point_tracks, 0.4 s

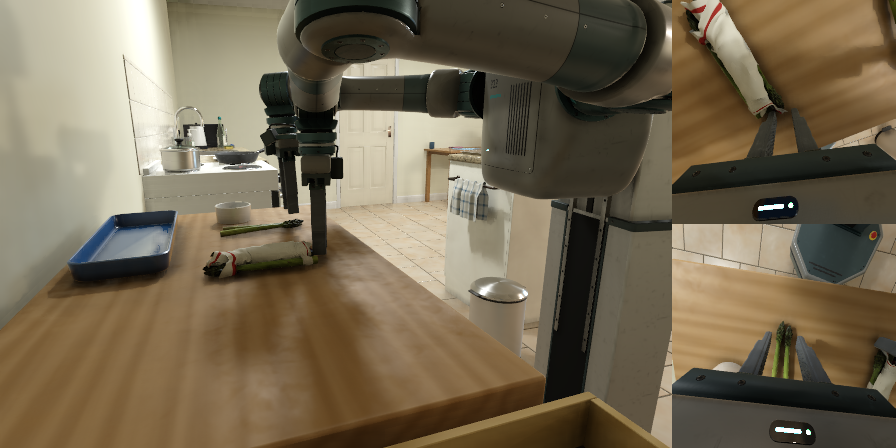R -105 -42 929, 7 96 26, 29 23 -93, 46. L -30 38 731, 2 97 24, 0 -24 97, 29. Base. Camera 235, -2 -97 -24
0: (284.7, 153.2, 0.898)
1: (287.3, 202.4, 0.960)
2: (292.6, 207.7, 0.899)
10: (316.9, 178.6, 0.703)
11: (319.4, 239.9, 0.755)
12: (318.2, 247.6, 0.708)
base: (0.000, 0.000, 0.000)

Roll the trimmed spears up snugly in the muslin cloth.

0: (284.8, 153.2, 0.898)
1: (287.3, 202.4, 0.960)
2: (292.7, 207.7, 0.899)
10: (317.0, 182.5, 0.704)
11: (319.4, 243.5, 0.756)
12: (318.3, 251.4, 0.709)
